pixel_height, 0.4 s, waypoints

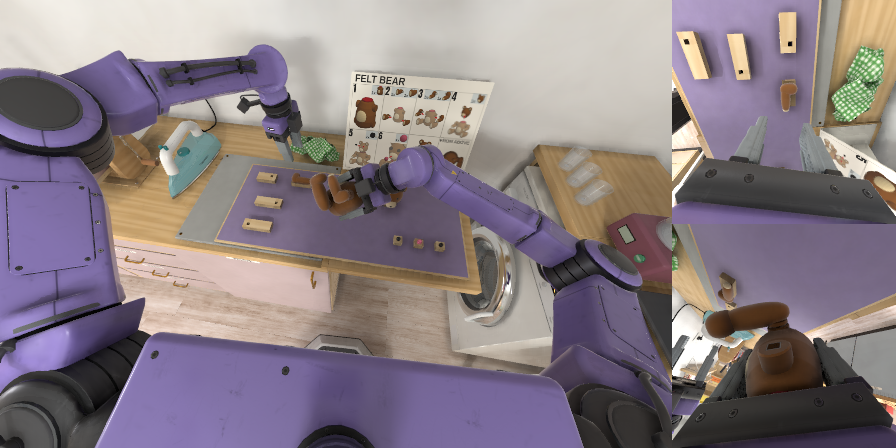R 10 468 362, -76 64 8, 33 49 -81, 79. L -122 438 518, 10 99 6, 38 -9 92, 46. Base. Head 6 58. Camera 616, 0 85 53, 100 0 0

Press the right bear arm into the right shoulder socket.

R339199149586428492490 L293166086493475512500 B500500500 E500500
